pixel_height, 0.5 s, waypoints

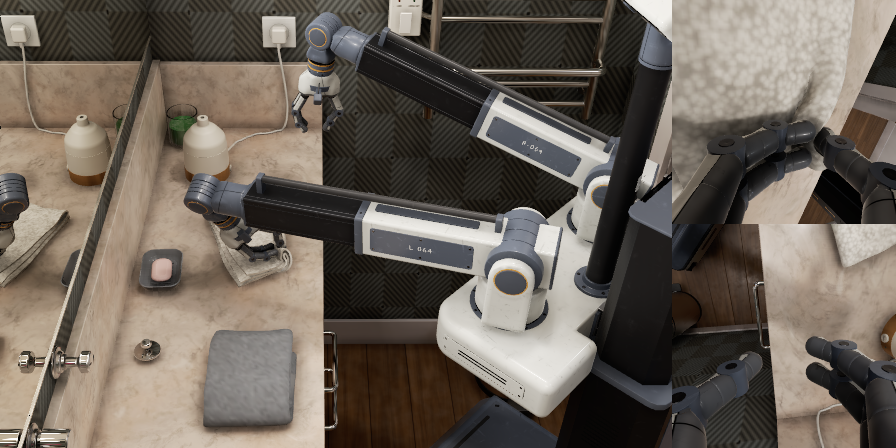R -33 1114 1737, -8 100 4, -100 -8 -2, 34, tips 0 -26 146, 12 25 147, -12 25 147. L -131 1276 1460, 50 84 22, 76 -54 35, 0, tips 0 31 148, 12 14 136, -12 14 137. Camera 1308, 1 63 78, 100 -1 0

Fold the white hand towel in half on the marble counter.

R315123193500500500501t500500500i500500500m500500500 L268253032500500500525t500530498i500506496m500507495
